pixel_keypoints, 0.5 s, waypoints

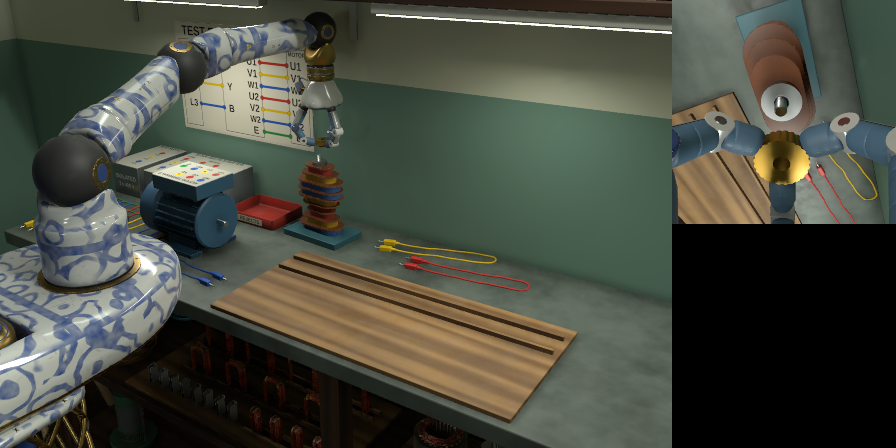R -28 -175 1598, 3 92 39, 100 -5 5, 27, tips 0 -22 131, 18 10 131, -20 10 131. Base. Camera 693, -3 -92 -39

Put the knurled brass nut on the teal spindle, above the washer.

R481303506477382507491381506t500511494i486493491m515489489 B500500500
